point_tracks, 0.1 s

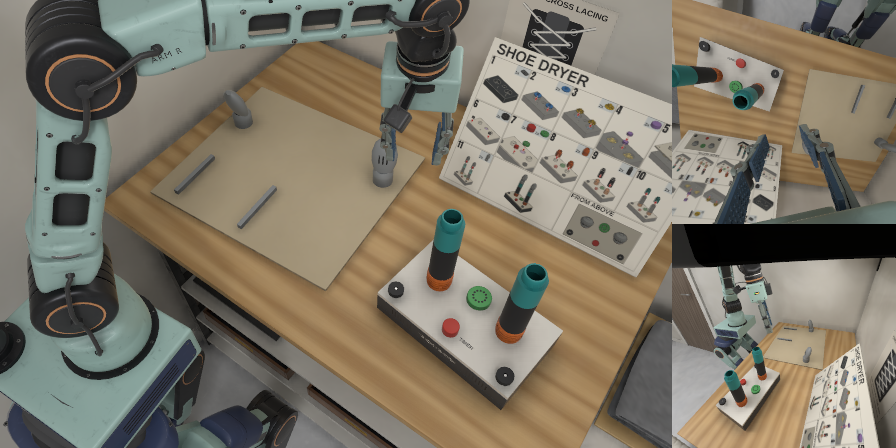R 115 -111 856, 6 47 88, -99 -11 13, 55. Base. Camera 1746, -4 -59 -81
0: (418.5, 93.5, 0.750)
1: (439.0, 149.8, 0.852)
2: (387.8, 145.2, 0.861)
base: (0.000, 0.000, 0.000)

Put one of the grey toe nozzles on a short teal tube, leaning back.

0: (389.3, 77.0, 0.774)
1: (411.9, 129.7, 0.879)
2: (362.3, 128.1, 0.886)
